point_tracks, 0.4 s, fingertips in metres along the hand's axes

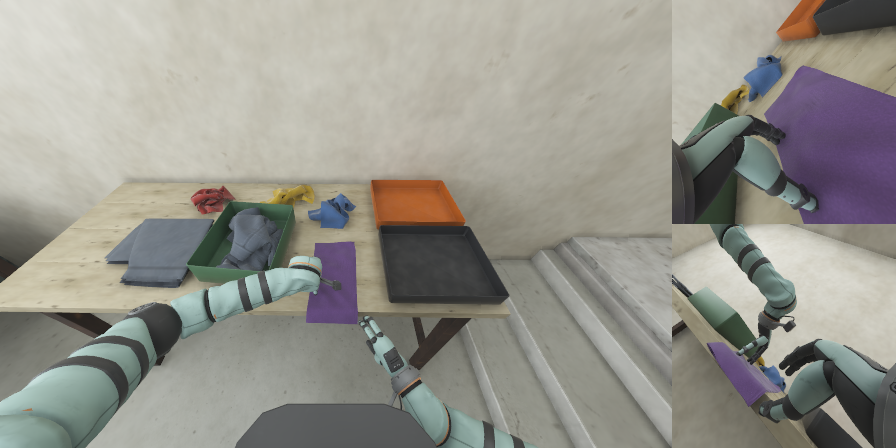R 77 279 571, -37 -4 93, -29 -94 -16, 48, tips 13 9 105, 18 70 105, 3 70 105. L -62 171 707, 0 71 71, 1 71 -71, 80, tips 13 8 104, 18 -85 106, 4 -85 105. Base. Head 0 40. Camera 1428, 0 -72 -70
0: (394.3, 361.3, 0.460)
1: (368.9, 343.8, 0.577)
2: (361.7, 320.6, 0.566)
3 thumb: (0.013, 0.009, 0.105)
4 index: (0.018, 0.070, 0.105)
5 middle: (0.003, 0.070, 0.105)
10: (312.9, 254.1, 0.622)
11: (314.5, 291.9, 0.671)
12: (316.3, 263.9, 0.742)
13 thumb: (0.013, 0.008, 0.104)
14 index: (0.018, -0.085, 0.106)
15 middle: (0.004, -0.085, 0.105)
base: (0.000, 0.000, 0.000)
head: (0.000, 0.699)

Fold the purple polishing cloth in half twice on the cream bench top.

0: (394.2, 360.9, 0.460)
1: (368.8, 343.6, 0.577)
2: (361.6, 320.3, 0.566)
4 index: (0.018, 0.071, 0.105)
10: (313.1, 251.5, 0.631)
11: (314.7, 288.7, 0.681)
12: (316.4, 262.0, 0.751)
13 thumb: (0.013, 0.005, 0.105)
15 middle: (0.003, -0.086, 0.105)
